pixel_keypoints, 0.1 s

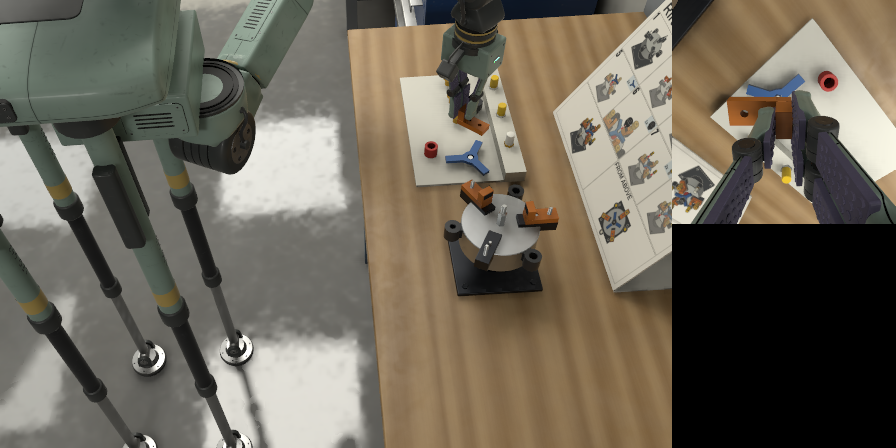R 218 -199 1209, 4 61 79, -77 -49 42, 11. Base. Camera 1009, -4 -61 -79

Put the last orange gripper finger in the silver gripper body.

R643250454639344458631334457 B500500500
